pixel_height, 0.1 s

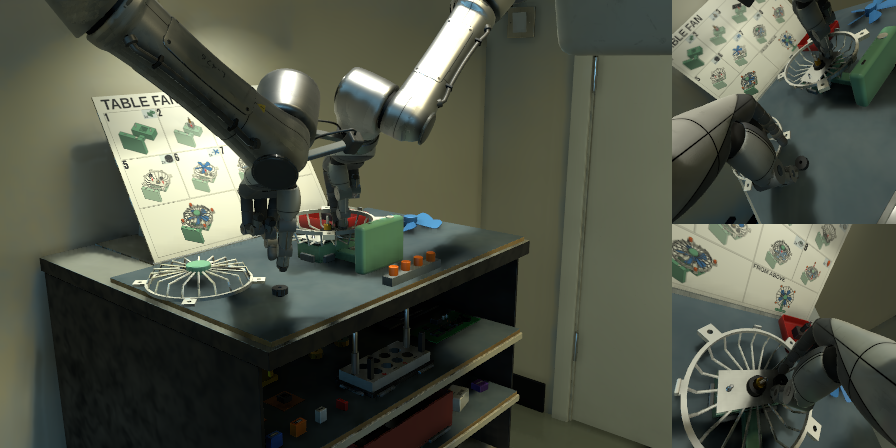R 1 284 1145, 0 100 1, -23 -1 97, 9, tips 15 31 135, 17 66 135, 7 48 69, -11 46 60. L -84 279 925, 0 100 0, 38 0 -92, 19, tips 14 -26 134, 16 -75 135, 7 -46 80, -11 -44 71. Camera 346, 0 25 97, 100 2 0

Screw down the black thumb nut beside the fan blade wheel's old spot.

R339216065499440501504t499497499i499505500m500500501r500499502 L277254067500500500499t500501500i500501500m500500500r500500500
